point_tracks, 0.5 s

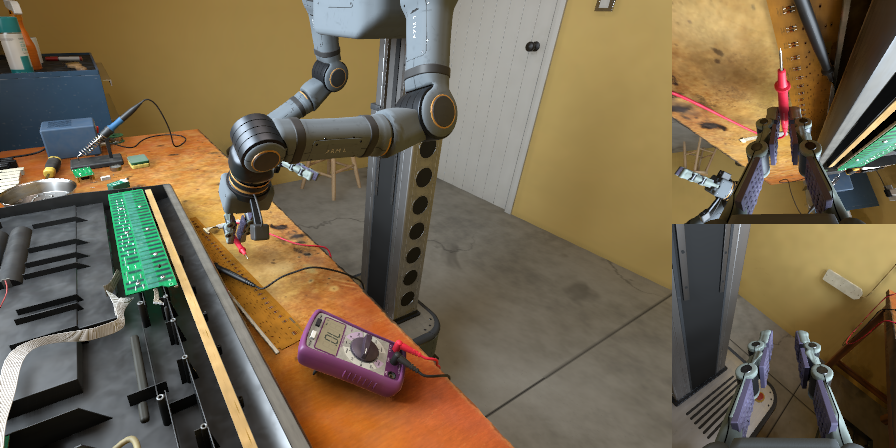R -74 -140 1109, 82 48 -31, -40 8 -91, 24. L -185 17 731, -33 58 75, -88 11 -47, 9. Camera 1178, 2 -88 -48
0: (275.9, 155.0, 1.146)
1: (312.2, 173.6, 1.129)
2: (305.0, 173.1, 1.088)
10: (245.3, 191.1, 0.641)
11: (227.3, 233.3, 0.724)
12: (242.9, 231.4, 0.738)

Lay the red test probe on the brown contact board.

0: (275.9, 155.0, 1.146)
1: (312.3, 173.5, 1.129)
2: (305.0, 173.0, 1.088)
10: (251.3, 193.0, 0.649)
11: (222.7, 237.6, 0.715)
12: (232.7, 236.2, 0.729)
